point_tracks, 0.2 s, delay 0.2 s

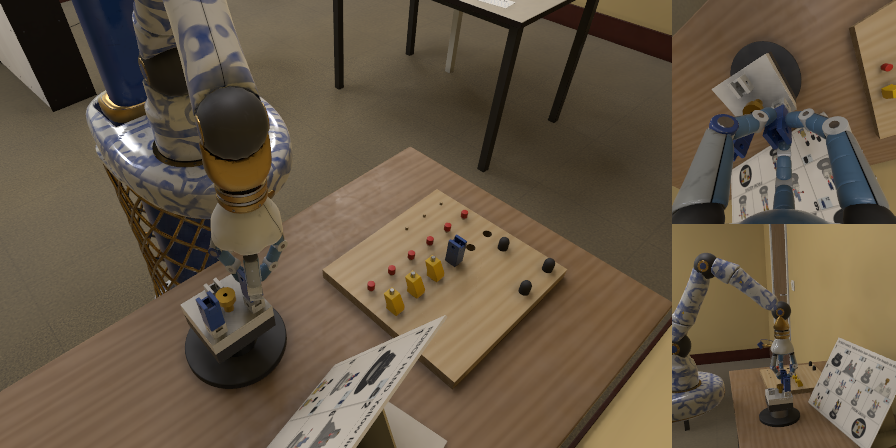R -114 75 700, -3 71 70, 95 24 -21, 16, tips 0 -18 146, 9 5 143, -16 10 145. Base. Camera 704, -2 -71 -71
0: (244.3, 214.1, 0.616)
1: (241.1, 273.5, 0.704)
2: (264.8, 280.2, 0.696)
3: (0.000, -0.018, 0.146)
4: (0.009, 0.005, 0.143)
5: (-0.016, 0.010, 0.145)
base: (0.000, 0.000, 0.000)

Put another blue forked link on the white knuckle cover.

0: (245.0, 217.1, 0.619)
1: (246.3, 277.1, 0.706)
2: (260.9, 281.3, 0.701)
3: (0.000, -0.019, 0.146)
4: (0.009, 0.006, 0.142)
5: (-0.015, 0.010, 0.145)
